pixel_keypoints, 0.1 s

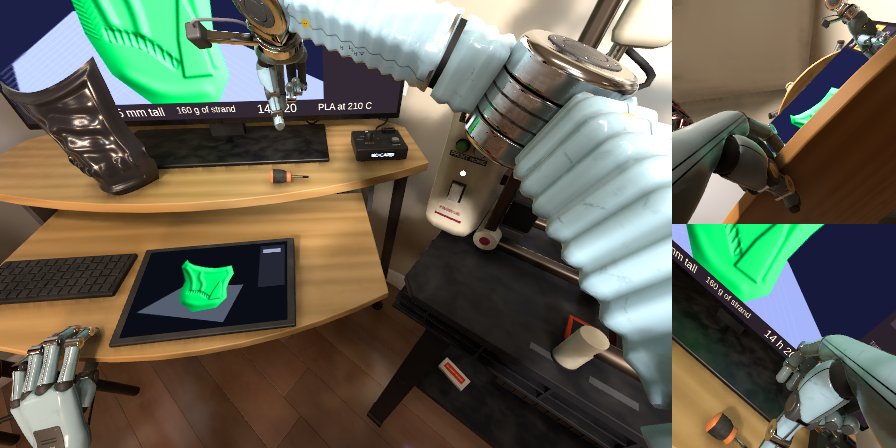R -110 -216 519, 0 75 66, -17 -65 74, 82, tips 16 40 128, 26 139 127, 6 139 127, -9 63 72, -21 60 63. L -436 217 486, -22 -45 86, 5 88 47, 25, tips 16 -69 127, 25 -110 127, 6 -111 127, -11 -110 122, -28 -106 106. Head -5 42. Camera 474, 0 -74 -67

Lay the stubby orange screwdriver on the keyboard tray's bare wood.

R428246566438363569437336548t500504499i500495500m500495500r500500500l501500500 L208786493261689489253672506t501487497i499511498m500508499r500502499l500500500
